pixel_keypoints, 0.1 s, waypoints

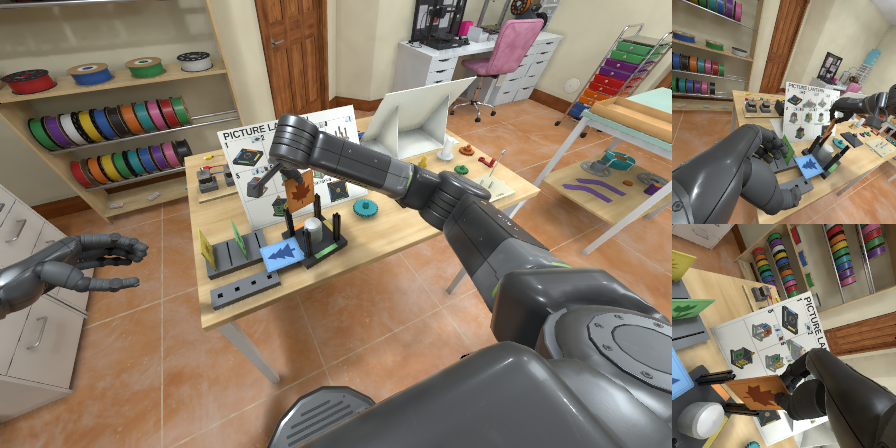R -96 -113 627, 28 35 89, -69 -57 44, 0, tips 15 41 124, 23 53 125, 6 53 126, -10 43 56, -22 42 51. L -338 68 414, 78 20 59, 30 71 -64, 50, tips 15 -14 124, 21 -79 126, 4 -79 125, -12 -80 122, -28 -82 109. Base. Head -23 48. Camera 1466, 0 -67 -75

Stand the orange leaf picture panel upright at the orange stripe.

R438388499464435499459429499t505532482i496481491m498484490r500500500l501499501 L189547499293586500302535500t500500500i500500500m500499500l500499500 B500500500 E500499
